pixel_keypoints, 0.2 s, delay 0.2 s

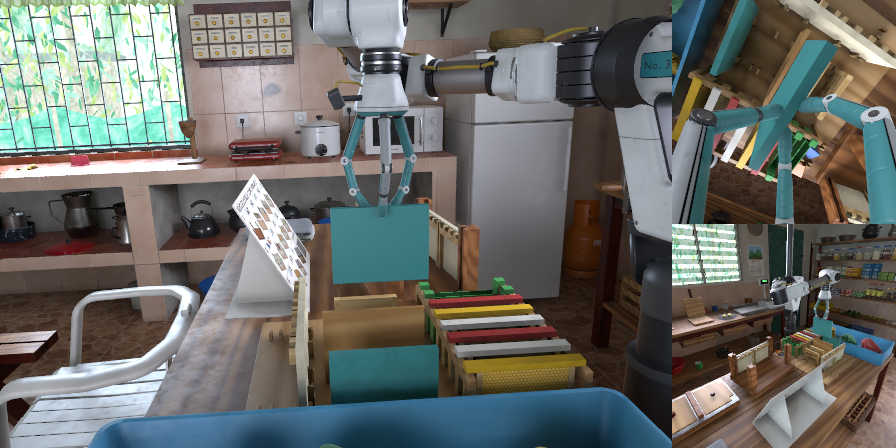R 71 -25 789, 3 97 26, -6 -25 97, 20, tips 0 -7 200, 18 12 200, -18 12 200. Base. Camera 496, -4 -96 -26

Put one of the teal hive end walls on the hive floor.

R549331633550436635547431623t500523490i498483497m502483497 B500500500
